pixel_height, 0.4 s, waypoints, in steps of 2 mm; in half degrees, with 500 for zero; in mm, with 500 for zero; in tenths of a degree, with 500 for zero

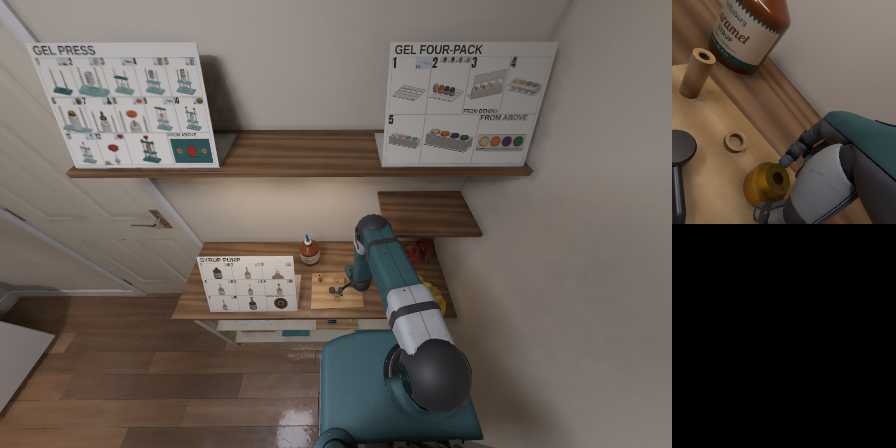R 66 1065 500, 0 100 0, -19 0 98, 28, tips 15 17 124, 15 77 125, 6 43 74. Base. Camera 1912, 0 78 63, 100 0 0

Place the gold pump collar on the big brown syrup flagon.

R348279423500501500493t500506500i500495500m500500500
